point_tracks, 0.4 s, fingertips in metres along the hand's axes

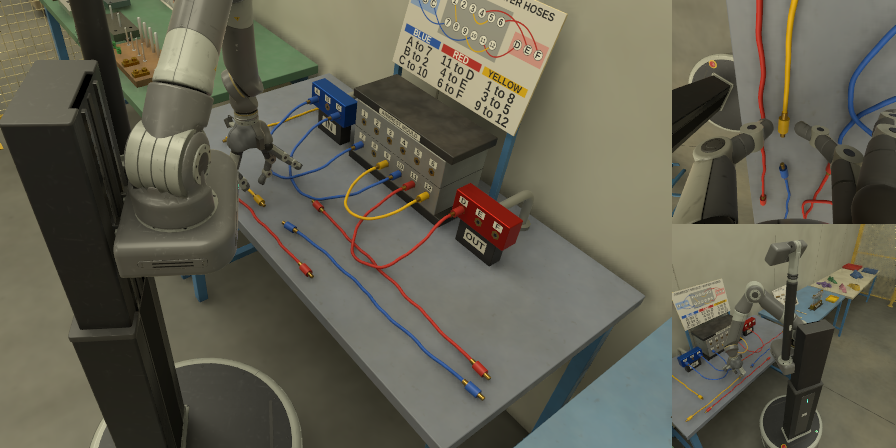R -220 -117 1550, 1 80 60, 79 -37 49, 28, tips 0 -27 175, 30 122 159, 0 25 178, -30 125 157. Base. Camera 1026, 5 -74 -67
0: (248.1, 139.2, 1.478)
1: (244.7, 182.2, 1.538)
2: (260.1, 176.2, 1.562)
3 thumb: (0.000, -0.027, 0.175)
4 index: (0.030, 0.122, 0.159)
5 middle: (0.000, 0.025, 0.178)
6 ring: (-0.030, 0.125, 0.157)
base: (0.000, 0.000, 0.000)

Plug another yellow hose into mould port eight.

0: (248.5, 141.0, 1.482)
1: (245.6, 183.6, 1.542)
2: (259.9, 178.0, 1.564)
3 thumb: (0.000, -0.024, 0.175)
4 index: (0.030, 0.125, 0.156)
5 middle: (0.000, 0.022, 0.178)
6 ring: (-0.030, 0.124, 0.157)
